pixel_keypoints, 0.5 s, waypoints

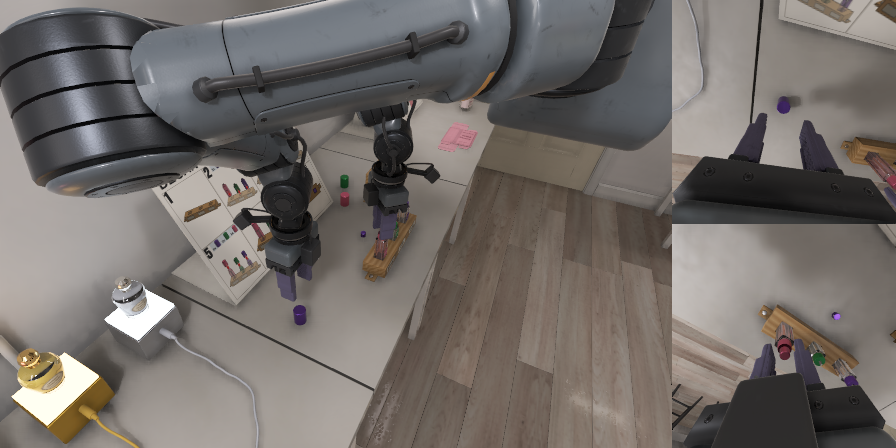R 102 9 814, -1 77 64, -30 -61 73, 28. L -73 109 693, 0 77 64, 46 -57 68, 46. Camera 1440, 0 -77 -64

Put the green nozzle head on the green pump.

R551399480552483482540464481 L455514500
